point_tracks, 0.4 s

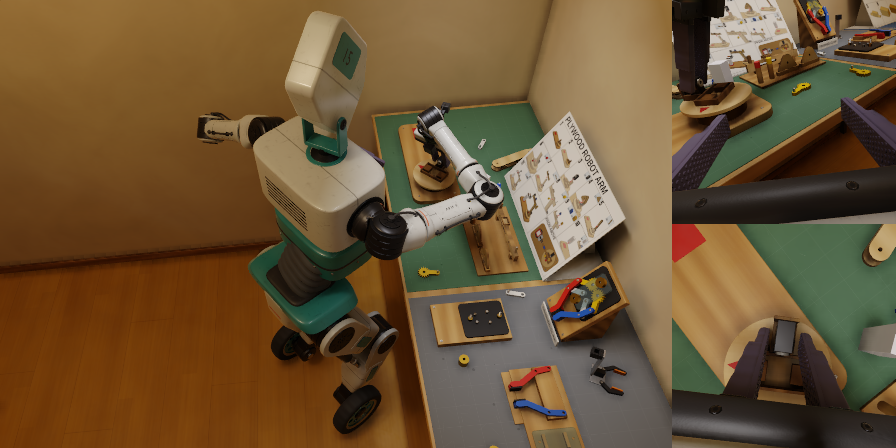R 343 -208 1850, 28 35 89, 76 49 -43, 34. L 113 -153 1829, 85 48 -22, -51 68 -52, 128. Base. Camera 1407, -5 -63 -77
0: (435.7, 141.5, 1.743)
1: (433.5, 155.5, 1.862)
2: (447.3, 162.7, 1.838)
10: (338.2, 158.8, 1.855)
11: (358.7, 190.6, 1.790)
12: (380.8, 161.3, 1.867)
base: (0.000, 0.000, 0.000)

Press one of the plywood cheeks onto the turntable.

0: (439.7, 139.0, 1.693)
1: (436.3, 154.3, 1.811)
2: (450.9, 161.4, 1.788)
10: (338.2, 158.8, 1.854)
11: (358.7, 190.7, 1.790)
12: (380.8, 161.3, 1.867)
